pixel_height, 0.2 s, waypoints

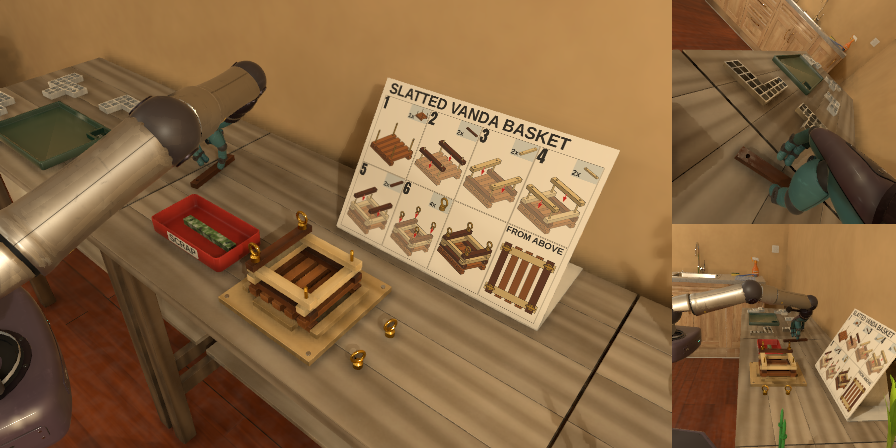R -286 641 1065, 0 100 0, -88 0 47, 34, tips 15 22 124, 24 71 125, 6 71 125, -9 40 66, -21 39 59. Base. Camera 672, 0 61 79, 100 1 0

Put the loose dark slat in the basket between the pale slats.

R212166016500500500499t500500500i500501500m500499500r500500500l500500500 B500500500
